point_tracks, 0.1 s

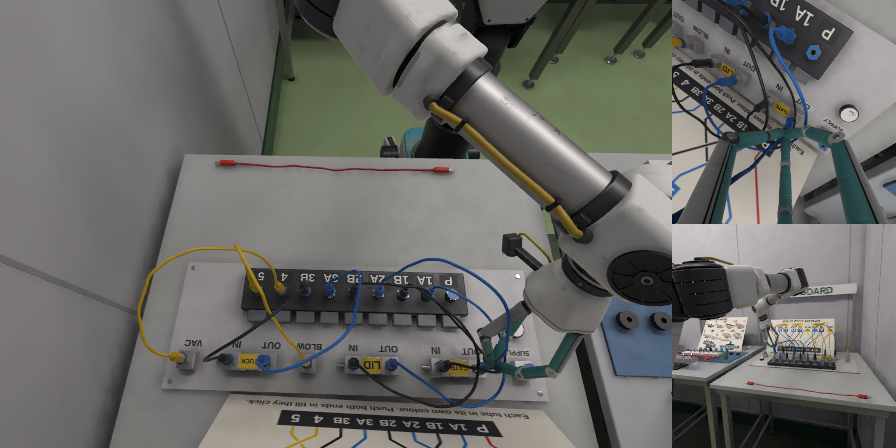R 230 199 522, -18 71 68, 98 11 16, 0, tips 0 -5 200, 5 3 197, -2 4 199. Base. Camera 654, -1 -43 -90
0: (541.8, 316.2, 0.441)
1: (487.9, 360.4, 0.520)
2: (500.5, 361.1, 0.524)
3: (0.000, -0.005, 0.200)
4: (0.005, 0.003, 0.197)
5: (-0.002, 0.004, 0.199)
base: (0.000, 0.000, 0.000)

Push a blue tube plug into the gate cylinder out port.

0: (538.3, 317.2, 0.447)
1: (477.3, 360.0, 0.525)
2: (505.7, 361.4, 0.532)
3: (0.000, 0.016, 0.191)
4: (-0.014, -0.008, 0.188)
5: (0.021, -0.012, 0.187)
